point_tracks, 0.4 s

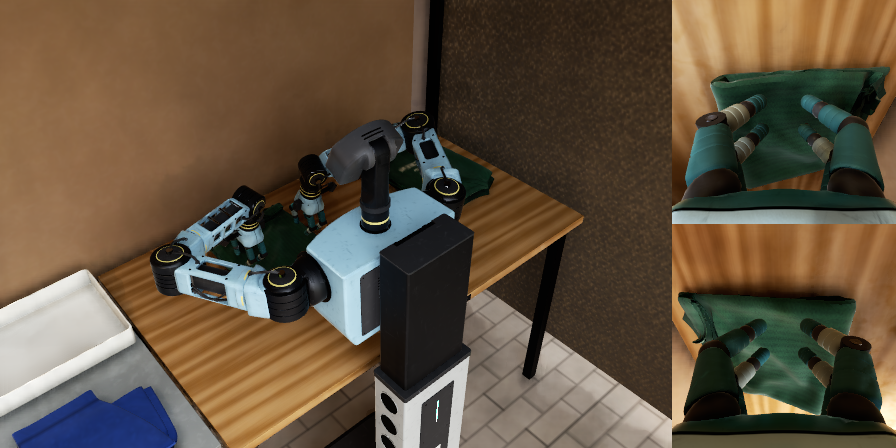R -85 -2 2008, -10 64 76, 62 64 -46, 34, tips 19 -25 131, 19 25 131, -19 25 131, -19 -25 131. L -246 85 1915, -10 64 76, -62 -64 46, 34, tips 19 25 131, 19 -25 131, -19 -26 131, -19 25 131. Base. Camera 1364, -4 -77 -64
0: (309.0, 194.8, 1.917)
1: (300.7, 216.5, 2.021)
2: (311.6, 228.2, 1.996)
3: (0.019, -0.025, 0.131)
4: (0.019, 0.025, 0.131)
5: (-0.019, 0.025, 0.131)
6: (-0.019, -0.025, 0.131)
10: (247.3, 226.0, 1.824)
11: (241.8, 247.0, 1.927)
12: (252.6, 259.8, 1.903)
13: (0.019, 0.025, 0.131)
14: (0.019, -0.025, 0.131)
15: (-0.019, -0.026, 0.131)
16: (-0.019, 0.025, 0.131)
base: (0.000, 0.000, 0.000)

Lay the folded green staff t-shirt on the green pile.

0: (319.2, 206.9, 1.898)
1: (310.3, 228.0, 2.001)
2: (320.9, 239.6, 1.978)
3: (0.019, -0.024, 0.131)
4: (0.019, 0.024, 0.131)
5: (-0.019, 0.024, 0.131)
6: (-0.019, -0.024, 0.131)
10: (258.4, 239.2, 1.805)
11: (252.2, 259.4, 1.909)
12: (262.8, 272.0, 1.886)
14: (0.019, -0.024, 0.131)
15: (-0.019, -0.024, 0.131)
